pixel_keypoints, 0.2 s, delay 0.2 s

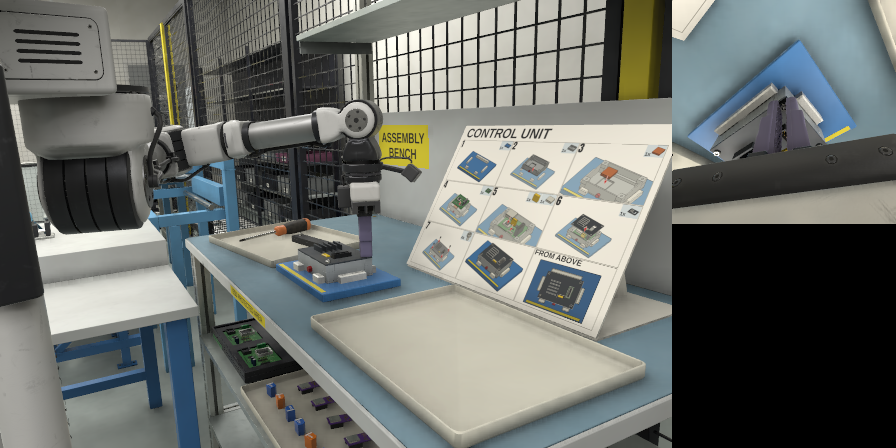R 53 44 923, 5 98 20, 1 20 -98, 7. Base. Camera 1145, -5 -98 -20

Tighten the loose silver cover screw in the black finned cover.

R526434499523532504535539493 B500500500
